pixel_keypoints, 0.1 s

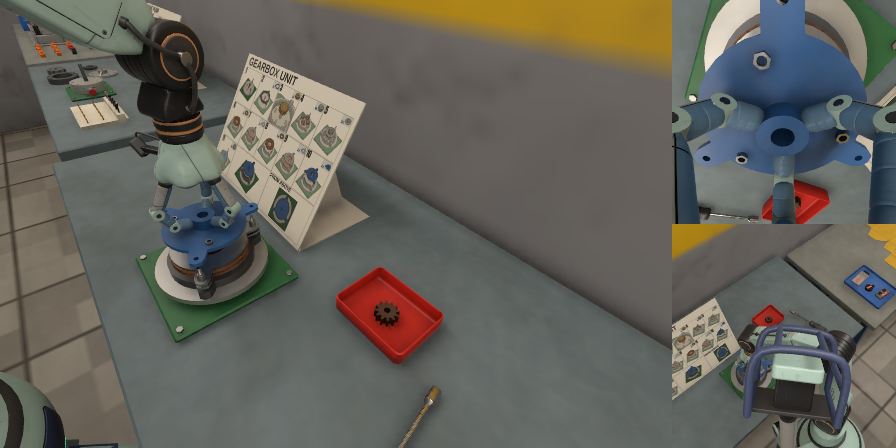R -212 -3 555, -3 78 62, 78 -37 50, 31, tips 0 -25 131, 20 11 132, -20 11 132. Base. Camera 465, 3 -78 -62

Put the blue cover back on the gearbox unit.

R351403517358506523379493509t500512493i481490487m519491487
